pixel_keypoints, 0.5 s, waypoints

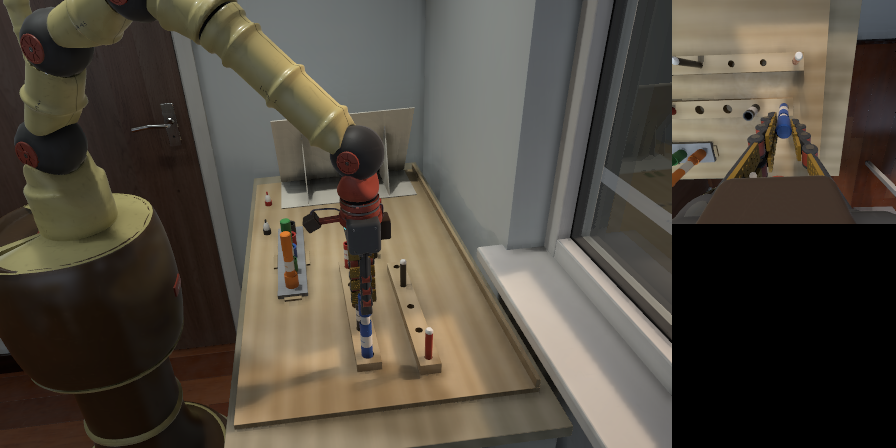R 51 132 905, 7 86 50, 11 49 -87, 22. Base. Camera 732, -7 -87 -49

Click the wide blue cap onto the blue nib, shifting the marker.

R525533507527609502529625511 B500500500
